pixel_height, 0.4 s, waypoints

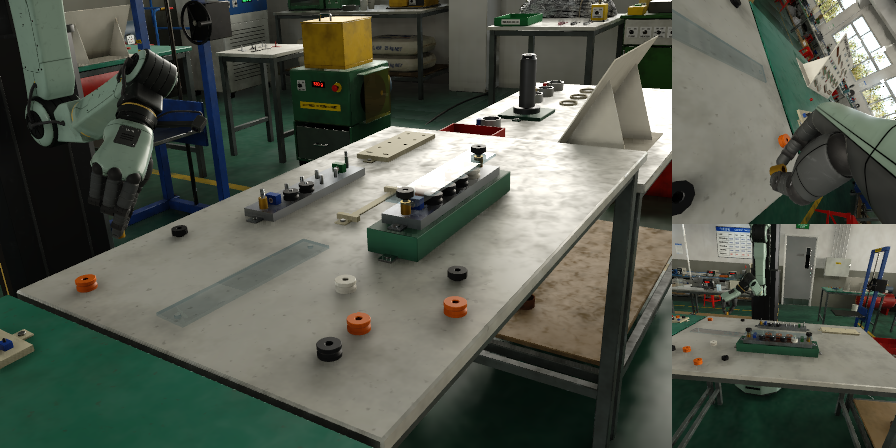R -374 378 1004, -33 94 -10, 6 -9 -99, 1, tips 20 42 148, 22 70 149, 8 54 76, -14 51 67. Base. Camera 435, -2 37 93, 100 6 0

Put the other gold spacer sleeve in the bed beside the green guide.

R138195094500494500499t502517495i503483494m500499500r500499500 B500500500
